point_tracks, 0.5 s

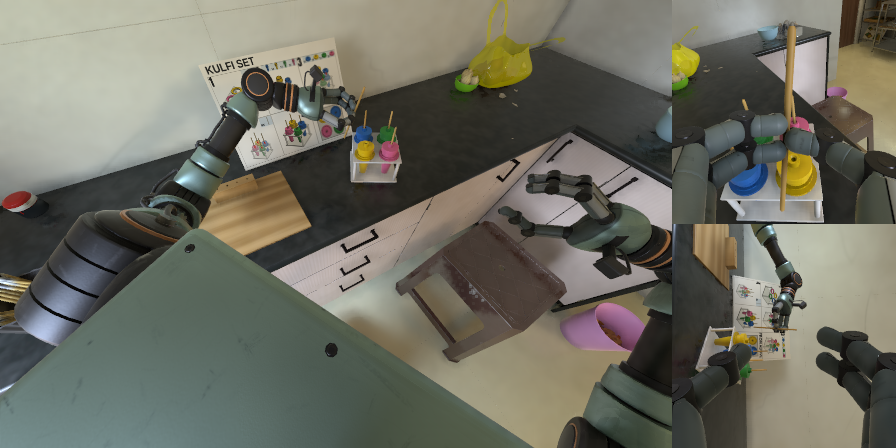R 312 -40 374, -85 -44 29, 0 -55 -84, 52, tips 0 -35 146, 12 34 147, -12 34 147. L 50 -284 572, 96 8 27, 3 93 -38, 0, tips 0 9 129, 12 -6 130, -12 -5 131. Base. Head 32 57. Camera 544, 0 -54 -84
0: (608.7, 231.6, 0.339)
1: (508.2, 211.7, 0.404)
2: (538.7, 183.9, 0.343)
3: (0.000, -0.035, 0.146)
4: (0.012, 0.034, 0.147)
5: (-0.012, 0.034, 0.147)
10: (307.8, 101.2, 0.540)
11: (354.7, 114.7, 0.568)
12: (354.2, 108.9, 0.576)
13: (0.000, 0.009, 0.129)
14: (0.012, -0.006, 0.130)
15: (-0.012, -0.005, 0.131)
base: (0.000, 0.000, 0.000)
head: (0.557, 0.995)

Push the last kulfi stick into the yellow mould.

0: (608.7, 231.6, 0.339)
1: (508.1, 211.8, 0.404)
2: (538.8, 183.9, 0.343)
3: (0.000, -0.036, 0.146)
4: (0.012, 0.035, 0.147)
5: (-0.012, 0.035, 0.147)
10: (319.4, 105.7, 0.551)
11: (367.6, 109.3, 0.560)
12: (366.3, 104.3, 0.570)
13: (0.000, 0.008, 0.127)
14: (0.012, -0.004, 0.129)
15: (-0.012, -0.004, 0.129)
